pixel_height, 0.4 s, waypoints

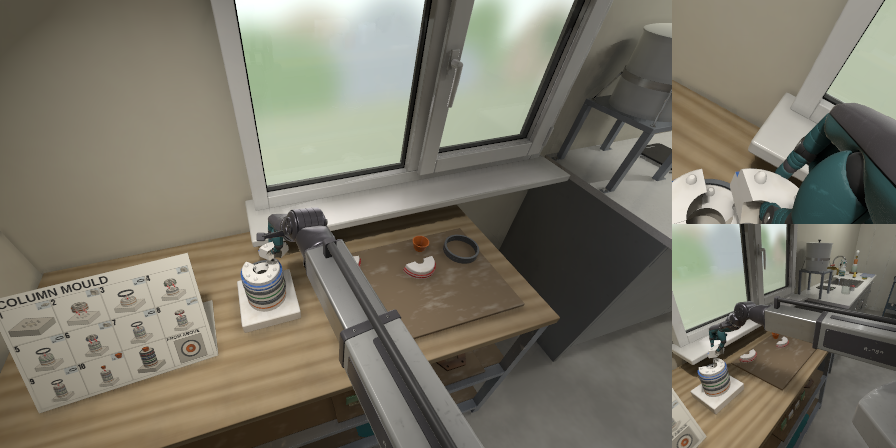R -171 648 622, -29 96 3, -32 -13 94, 5, tips 15 29 121, 16 65 123, 7 33 70, -8 28 65, -17 31 57. Base. Camera 883, 0 68 74, 100 0 0

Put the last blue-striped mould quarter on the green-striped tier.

R256245213505497502495t501509497i501491497m500500501r500500499l501499502 B500500500
